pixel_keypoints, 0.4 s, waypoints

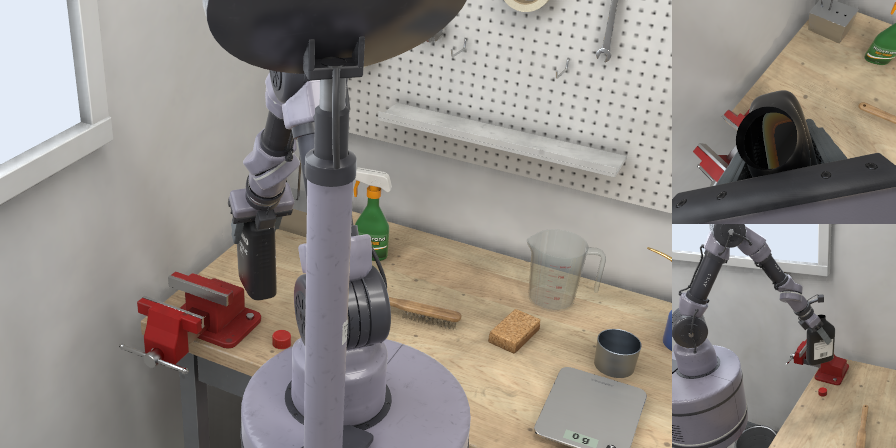R -160 17 1868, -19 47 86, 94 -15 29, 57. Camera 1228, 3 -86 -51

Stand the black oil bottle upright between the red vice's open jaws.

R389459498355518486382499496
